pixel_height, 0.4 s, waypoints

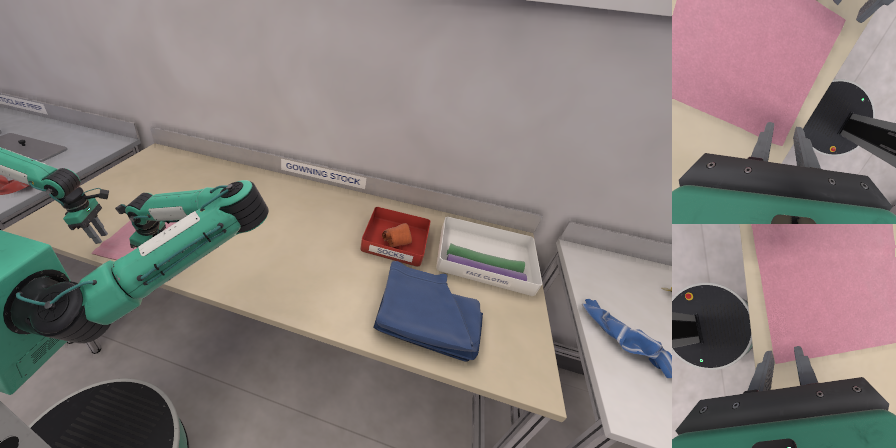R -547 829 850, -21 96 17, 23 -12 97, 30. L -735 823 903, 22 98 -2, 4 -3 -100, 30. Base. Camera 901, 4 62 78, 100 -7 0

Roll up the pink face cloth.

R147248067501496506503 L108240066517527489503 B500500500
